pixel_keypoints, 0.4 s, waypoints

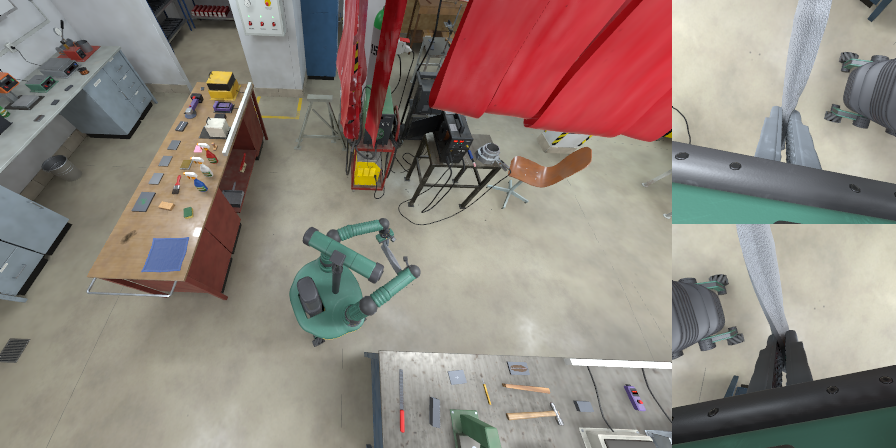R 438 320 1481, 7 24 97, 89 -44 5, 7. L 347 144 1574, 23 55 80, -90 44 -4, 8. Base. Camera 1745, 2 -48 -88

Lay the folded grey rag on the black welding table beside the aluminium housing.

R570571500565572500566571500 L548516500548530500549529500 B612535525
